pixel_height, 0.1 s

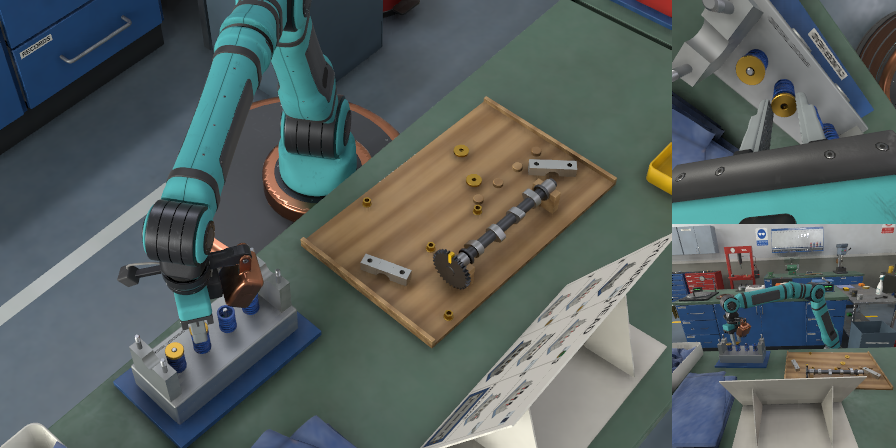R -245 1406 982, 0 100 0, -26 0 97, 27. Camera 1533, -2 77 64, 100 2 0

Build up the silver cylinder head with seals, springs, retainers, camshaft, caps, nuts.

R197328117500500500473
